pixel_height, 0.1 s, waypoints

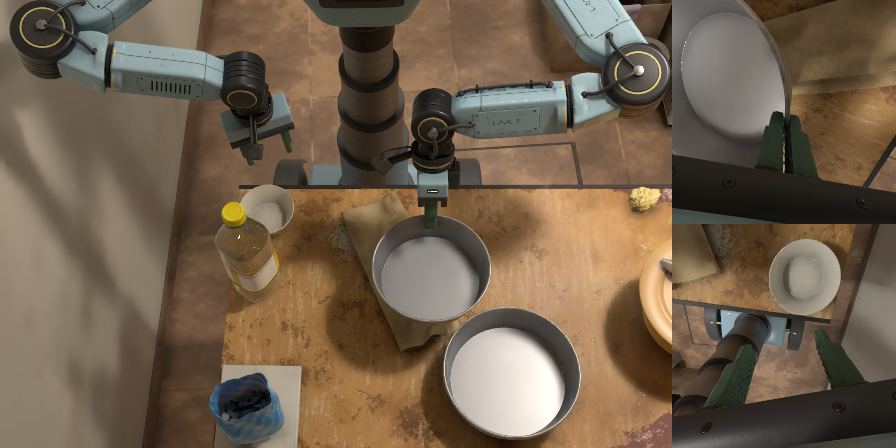R -208 1308 818, 5 100 0, -95 5 -31, 60. L 70 1332 686, -2 93 -37, 4 37 93, 4. Camera 1468, -6 89 45, 100 7 0

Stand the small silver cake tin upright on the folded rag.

R268150161500500500500 L407205103502500500496
